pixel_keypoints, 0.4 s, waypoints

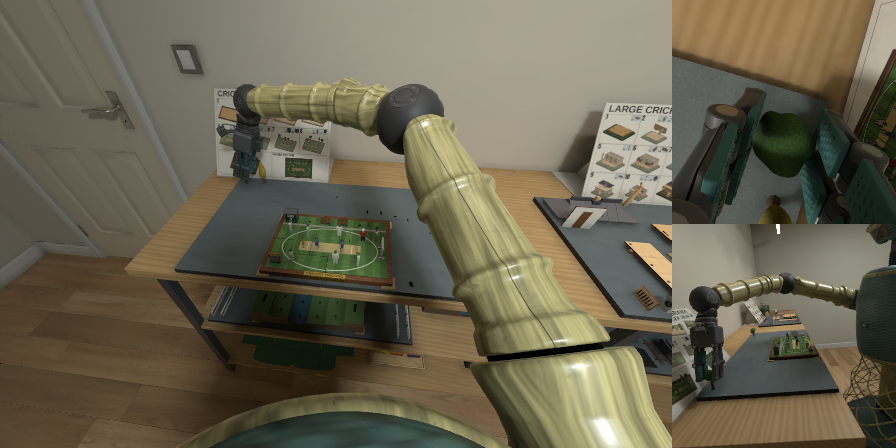R -311 -184 867, -31 69 66, 12 -66 74, 37. Base. Head -7 42. Camera 513, 0 -74 -67

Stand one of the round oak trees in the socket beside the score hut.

R410344432406399454409395424 B500500500 E500500
